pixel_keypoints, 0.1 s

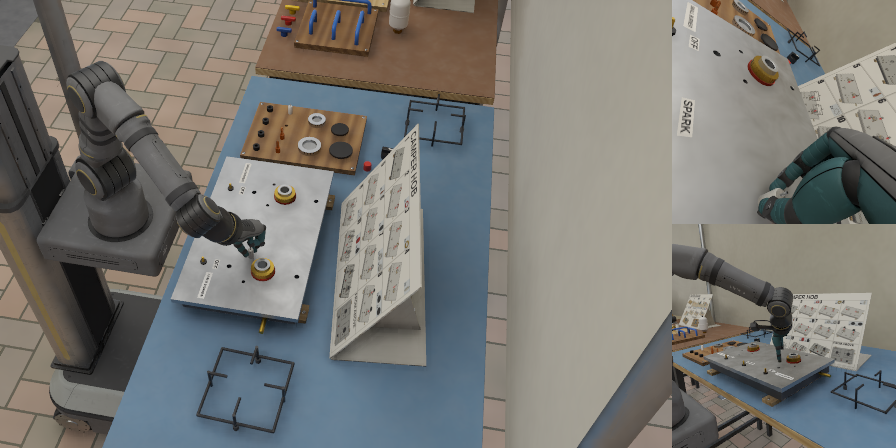R -178 56 1486, -3 65 76, 82 -42 40, 2, tips 14 29 105, 14 48 105, 6 38 52. Base. Camera 1229, 3 -65 -76

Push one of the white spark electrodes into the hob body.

R411481500411540501418536499t500511496i502490496m500500500
